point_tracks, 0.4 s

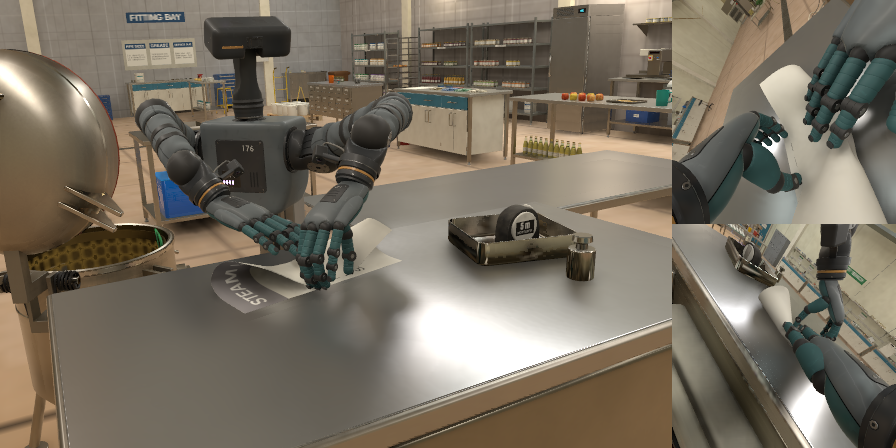R -117 69 1030, 27 95 15, 80 -14 -58, 30, tips 56 104 75, 27 143 97, 5 154 102, -17 145 97, -39 123 86. L -8 73 910, 11 97 19, 70 -22 68, 60, tips 16 -9 125, 21 -84 126, 4 -85 125, -13 -85 122, -27 -86 110. Camera 1509, -4 -96 -28
0: (245.5, 196.4, 1.011)
1: (255.9, 265.0, 1.044)
2: (277.2, 262.1, 1.015)
3: (0.056, 0.104, 0.075)
4: (0.027, 0.143, 0.097)
5: (0.005, 0.154, 0.102)
6: (-0.017, 0.145, 0.097)
7: (-0.039, 0.123, 0.086)
10: (320.6, 193.4, 0.887)
11: (348.0, 264.7, 0.937)
12: (310.5, 279.1, 0.883)
13: (0.016, -0.009, 0.125)
14: (0.021, -0.084, 0.126)
15: (0.004, -0.085, 0.125)
16: (-0.013, -0.085, 0.122)
17: (-0.027, -0.086, 0.110)

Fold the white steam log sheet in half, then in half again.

0: (249.5, 212.0, 1.011)
1: (260.6, 280.9, 1.040)
2: (281.9, 277.5, 1.011)
3: (0.055, 0.104, 0.075)
4: (0.026, 0.144, 0.097)
5: (0.005, 0.153, 0.102)
7: (-0.039, 0.123, 0.085)
10: (320.8, 196.3, 0.887)
11: (343.8, 269.0, 0.931)
12: (316.0, 279.9, 0.891)
13: (0.016, -0.026, 0.123)
14: (0.020, -0.078, 0.125)
15: (0.004, -0.079, 0.124)
16: (-0.013, -0.079, 0.122)
17: (-0.027, -0.082, 0.109)
